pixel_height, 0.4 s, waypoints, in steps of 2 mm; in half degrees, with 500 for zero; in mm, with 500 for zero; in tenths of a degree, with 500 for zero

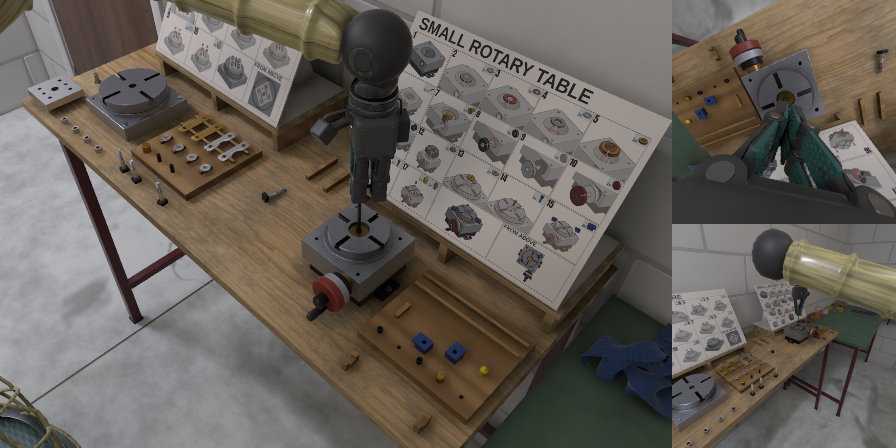R 49 609 669, 0 100 0, -11 0 99, 4. Base. Camera 1650, 0 71 70, 100 0 0

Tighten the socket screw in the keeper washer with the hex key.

R367189520500518500496
